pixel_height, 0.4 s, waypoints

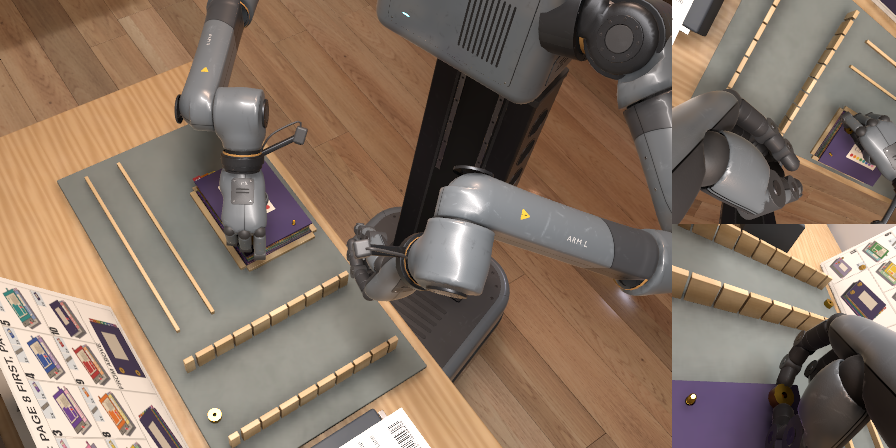R -66 1046 659, 0 100 -2, 2 -2 -100, 6, tips 17 29 108, 25 58 109, 6 45 64, -14 42 57. L 86 834 537, -30 36 88, 5 -92 39, 5, tips 17 -36 124, 24 -58 124, 6 -58 124, -14 -58 121. Camera 1091, 5 83 56, 100 -6 0

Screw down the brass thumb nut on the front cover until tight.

R252242046500517500494t502503498i500496498m500500501r500500501 L360239257t501499500i500501500m500500500r500500500
